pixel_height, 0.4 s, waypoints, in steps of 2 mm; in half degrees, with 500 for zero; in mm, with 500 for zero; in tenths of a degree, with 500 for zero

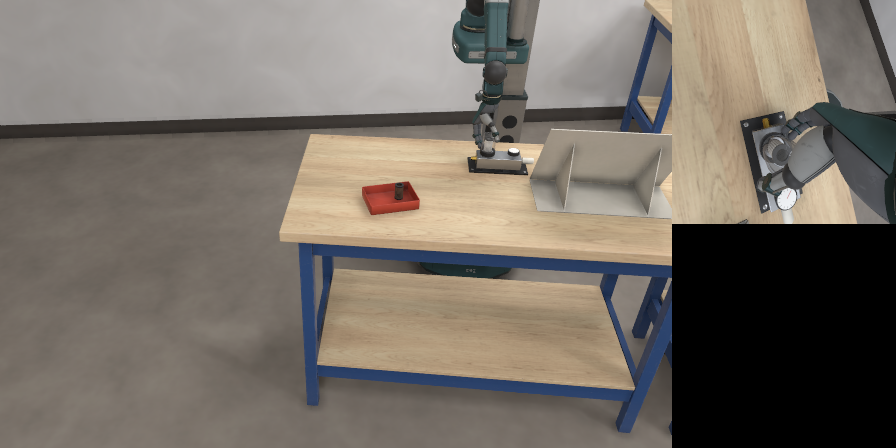R 515 1003 1904, 29 80 -52, -38 60 70, 75, tips 16 2 124, 21 92 125, 4 91 125. Base. Camera 1960, 0 58 82, 100 1 0

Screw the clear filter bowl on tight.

R487141478499413500501t500500500i500499500m500500500 B500500500
